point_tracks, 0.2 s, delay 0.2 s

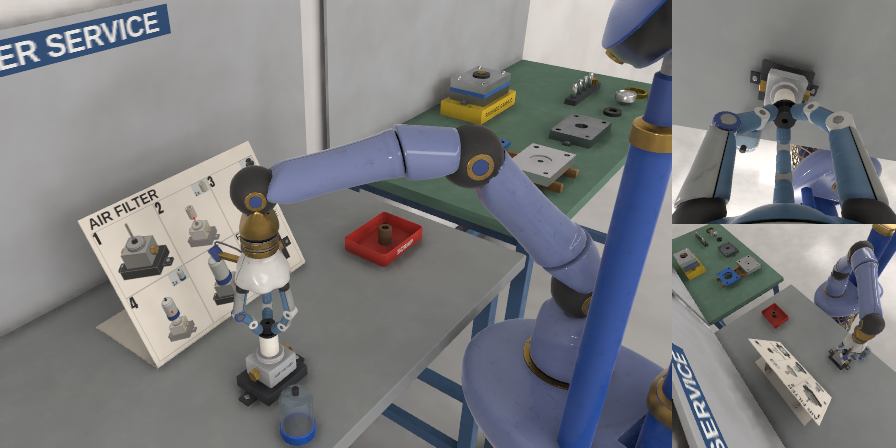R -116 166 1048, 1 86 52, 84 -29 46, 18, tips 0 -17 146, 15 8 146, -15 8 146. Base. Camera 1699, -2 -85 -52
0: (260.8, 263.0, 0.986)
1: (256.1, 326.0, 1.039)
2: (276.1, 317.8, 1.057)
3: (0.000, -0.017, 0.146)
4: (0.015, 0.008, 0.146)
5: (-0.015, 0.008, 0.146)
base: (0.000, 0.000, 0.000)

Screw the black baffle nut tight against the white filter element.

0: (260.6, 262.9, 0.986)
1: (254.1, 323.6, 1.045)
2: (277.7, 319.3, 1.053)
3: (0.000, -0.018, 0.146)
4: (0.017, 0.009, 0.146)
5: (-0.016, 0.008, 0.146)
